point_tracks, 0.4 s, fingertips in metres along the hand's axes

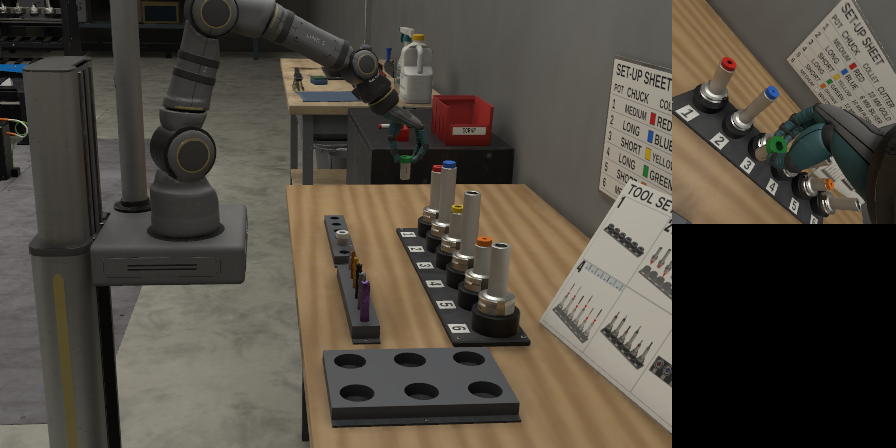R 146 -140 1709, -2 95 30, 99 -1 10, 21, tips 12 22 105, 20 56 106, 5 55 105. Base. Camera 616, 2 -95 -30
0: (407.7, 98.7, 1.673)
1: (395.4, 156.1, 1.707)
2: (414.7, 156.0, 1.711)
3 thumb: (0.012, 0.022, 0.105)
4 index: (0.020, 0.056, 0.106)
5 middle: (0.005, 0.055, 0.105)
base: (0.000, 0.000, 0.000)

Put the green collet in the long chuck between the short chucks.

0: (450.0, 92.3, 1.589)
1: (440.1, 152.9, 1.622)
2: (453.0, 152.7, 1.626)
3 thumb: (0.013, 0.033, 0.102)
4 index: (0.019, 0.050, 0.104)
5 middle: (0.005, 0.050, 0.103)
